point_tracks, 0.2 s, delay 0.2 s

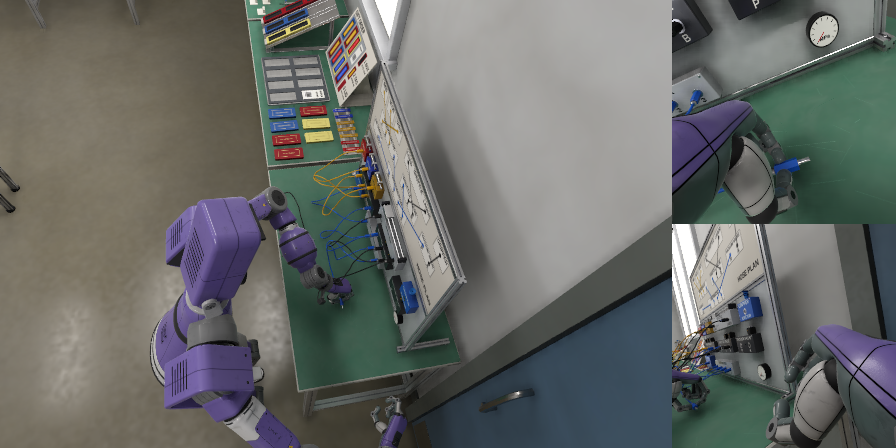R 145 562 1382, -30 -46 84, 76 -65 -8, 12, tips 18 28 106, 18 66 108, 6 43 74, -10 40 66. L 19 294 1661, -2 66 75, -93 25 -26, 1, tips 17 -35 106, 19 -56 108, 7 -44 63, -10 -42 56. Base. Camera 1576, 8 -52 -85
0: (397.1, 433.8, 1.282)
1: (377.2, 404.3, 1.384)
2: (384.9, 398.0, 1.381)
3: (0.018, 0.028, 0.106)
4: (0.018, 0.066, 0.108)
5: (0.006, 0.043, 0.074)
6: (-0.010, 0.040, 0.066)
10: (341.1, 282.7, 1.571)
11: (337.4, 301.3, 1.658)
12: (342.5, 299.7, 1.663)
13: (0.017, -0.035, 0.106)
14: (0.019, -0.056, 0.108)
15: (0.007, -0.044, 0.063)
16: (-0.010, -0.042, 0.056)
base: (0.000, 0.000, 0.000)

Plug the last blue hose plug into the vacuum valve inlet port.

5: (0.006, 0.043, 0.073)
10: (345.7, 288.2, 1.549)
11: (342.0, 307.3, 1.635)
12: (346.8, 305.5, 1.641)
13: (0.018, -0.042, 0.103)
14: (0.020, -0.048, 0.104)
16: (-0.010, -0.043, 0.056)
